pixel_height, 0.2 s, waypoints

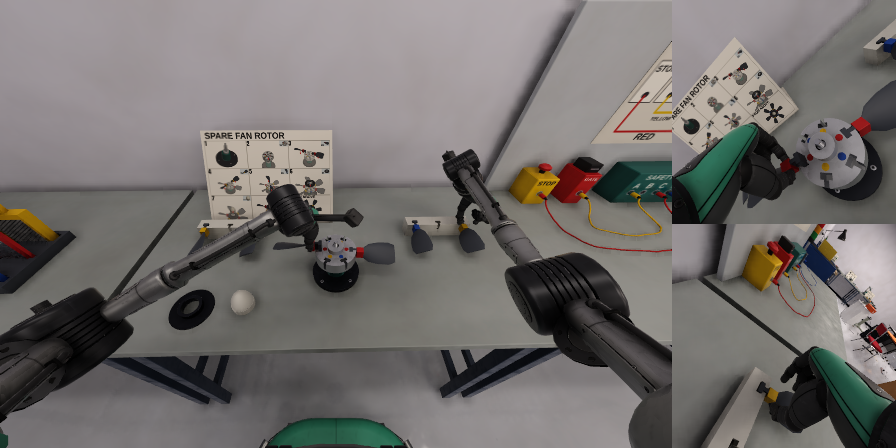R 403 460 503, 0 100 0, 100 0 1, 19, tips 15 23 124, 15 71 126, 6 43 74, -10 41 65, -21 39 59. L -64 415 370, -5 100 1, -1 1 -100, 2, tips 16 -36 124, 16 -60 125, 7 -45 63, -10 -43 56, -22 -42 51. Base. Head 0 39. Camera 536, 0 69 73, 100 0 0

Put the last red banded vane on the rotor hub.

R468220077500500500499t501500500i499500499m500500501r500500500l500500500 L309243120500500500498t505468484i505532483m500500500r500501500l500500500 B500500500
